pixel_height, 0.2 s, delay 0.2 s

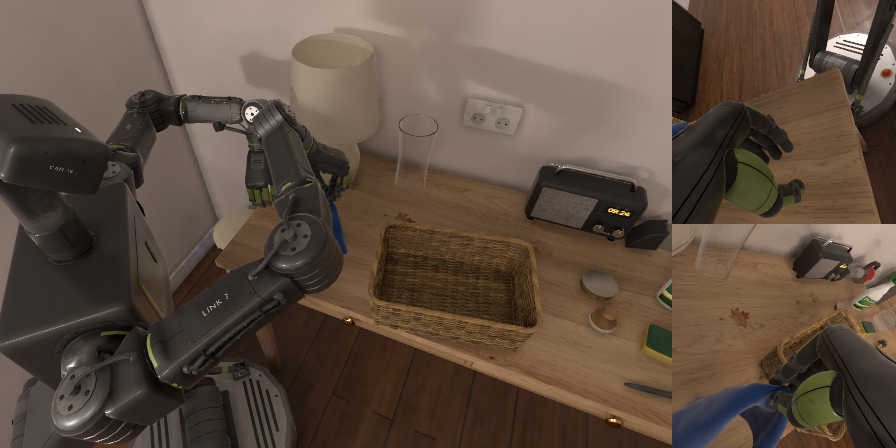R -30 608 670, -3 100 -2, 96 4 27, 0, tips 14 37 124, 22 54 127, 2 50 126, -13 47 122, -28 49 109. L -224 747 803, 1 99 17, 6 -17 98, 30, tips 15 -24 124, 21 -69 126, 4 -69 125, -13 -70 121, -27 -71 109. Camera 863, -2 73 68, 100 3 0

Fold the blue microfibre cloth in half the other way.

R316193254499492501500t506541477i497473487m504488493l500501500 L260194117t500500500i500500500m500500500r500500500l500500500
